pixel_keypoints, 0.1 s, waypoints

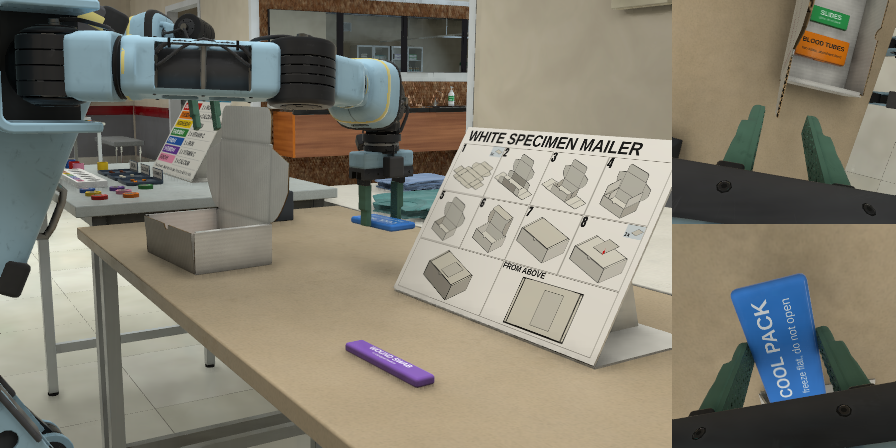R 82 -12 1404, 0 99 17, 82 -10 56, 57. L -279 -215 1670, 16 98 -14, -83 5 -55, 35. Base. Camera 331, 0 -98 -17

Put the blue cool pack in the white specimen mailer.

R540371492524473493555468491 L364271500 B500500500
